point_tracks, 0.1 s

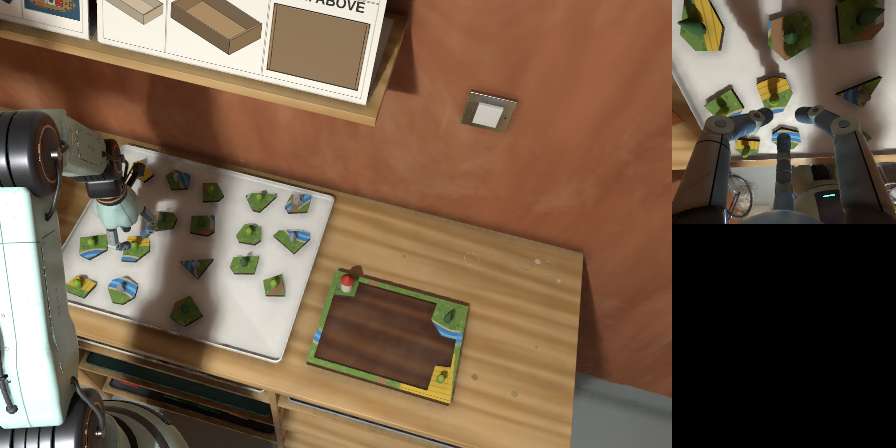R -427 22 1265, -4 53 85, 67 65 -37, 30, tips 0 -23 146, 20 12 147, -20 11 147. Base. Camera 1200, 4 -52 -85
0: (115.3, 201.5, 1.163)
1: (124.5, 225.6, 1.274)
2: (137.5, 241.3, 1.256)
3: (0.000, -0.023, 0.146)
4: (0.020, 0.012, 0.147)
5: (-0.020, 0.011, 0.147)
base: (0.000, 0.000, 0.000)

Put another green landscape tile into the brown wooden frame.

0: (110.7, 201.4, 1.174)
1: (119.9, 224.9, 1.286)
2: (132.5, 240.8, 1.267)
4: (0.020, 0.011, 0.146)
5: (-0.020, 0.011, 0.146)
